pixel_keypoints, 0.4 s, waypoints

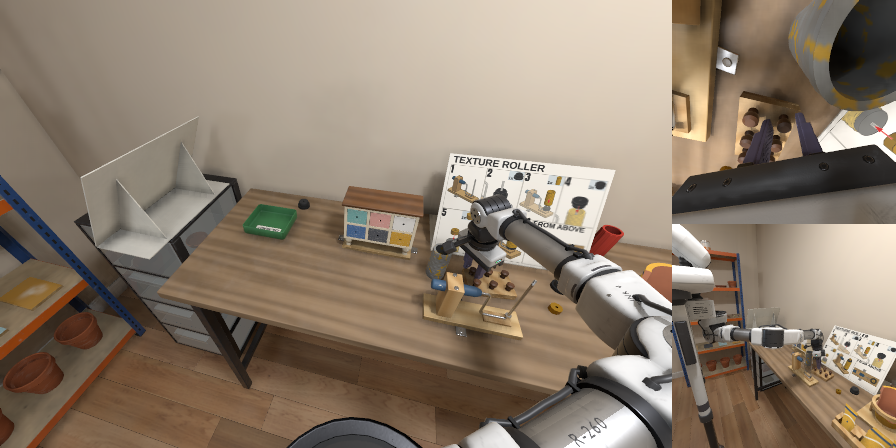R 383 127 737, 19 69 70, -38 -60 70, 32. Base. Camera 614, 0 -76 -65

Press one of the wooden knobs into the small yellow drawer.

R643525499638570515632563484 B500500500
